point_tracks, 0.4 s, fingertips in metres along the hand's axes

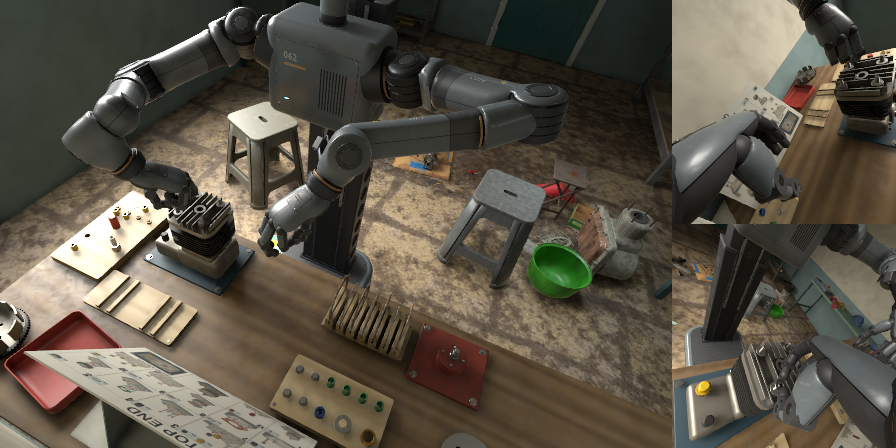R -350 -38 875, -10 69 72, 96 -12 24, 3, tips 17 31 108, 25 57 110, 6 45 63, -14 43 57. L -94 33 773, -9 68 72, 86 -31 40, 47, tips 17 -15 124, 26 -78 125, 6 -78 125, -13 -40 66. Base. Camera 832, 9 -69 -72
0: (164.1, 162.1, 0.789)
1: (170.1, 206.2, 0.872)
2: (181.4, 205.0, 0.878)
3 thumb: (0.017, 0.031, 0.108)
4 index: (0.025, 0.057, 0.110)
5 middle: (0.006, 0.045, 0.063)
6 ring: (-0.014, 0.043, 0.057)
10: (286.7, 194.4, 0.686)
11: (302.0, 234.3, 0.786)
12: (270.5, 245.6, 0.759)
13 thumb: (0.017, -0.015, 0.124)
14 index: (0.026, -0.078, 0.125)
15 middle: (0.006, -0.078, 0.125)
16 ring: (-0.013, -0.040, 0.066)
base: (0.000, 0.000, 0.000)

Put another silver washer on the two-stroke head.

0: (166.1, 164.4, 0.791)
1: (172.5, 208.1, 0.875)
2: (182.3, 207.1, 0.880)
3 thumb: (0.018, 0.042, 0.104)
4 index: (0.024, 0.048, 0.104)
5 middle: (0.006, 0.045, 0.064)
6 ring: (-0.013, 0.043, 0.057)
10: (286.7, 194.3, 0.686)
11: (302.0, 234.2, 0.786)
12: (270.4, 245.6, 0.759)
13 thumb: (0.016, -0.015, 0.124)
14 index: (0.026, -0.079, 0.125)
15 middle: (0.006, -0.079, 0.125)
